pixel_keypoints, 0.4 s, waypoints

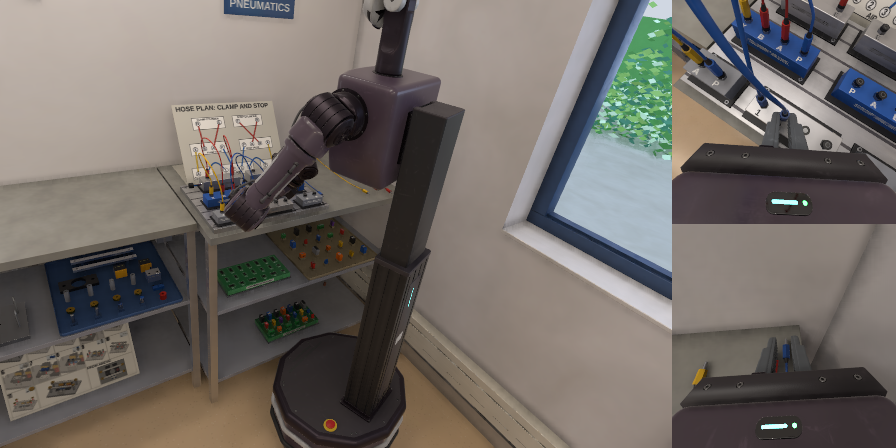R -2 -410 2111, -55 9 83, 80 -20 56, 20. L -230 -83 1467, -65 48 59, 42 -41 81, 11. Base. Camera 1612, 14 -85 -51

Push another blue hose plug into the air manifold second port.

R513366500 L453434500434461497432463503 B500500500
